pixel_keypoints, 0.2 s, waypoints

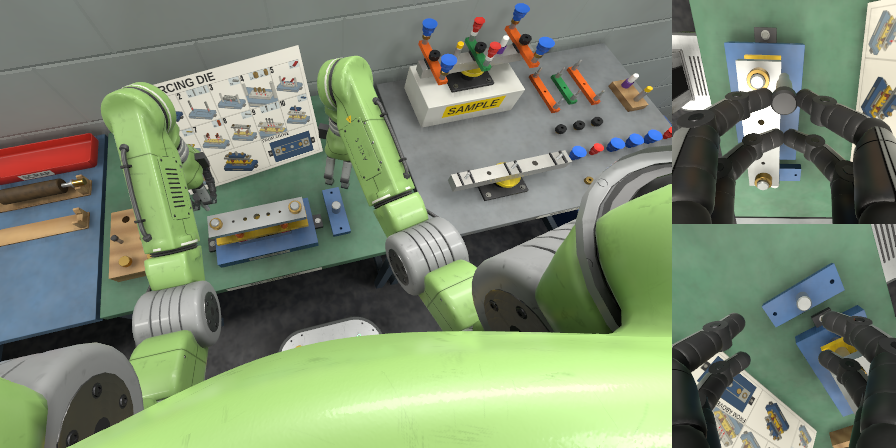R 17 -134 756, 0 39 92, -27 89 -37, 61, tips 19 -38 146, 18 39 147, -18 39 147, -18 -39 147. L -293 -66 701, -1 38 92, -23 -90 37, 16, tips 18 16 146, 18 -16 146, -18 -7 143, -18 7 143. Base. Head -13 67. Camera 835, 0 -39 -92

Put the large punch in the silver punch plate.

R507367500511393501502438498t500500500i500501500m500501500r500499500 L371410503392448499392461507t500491497i500512496m500503499r500497499 E500500
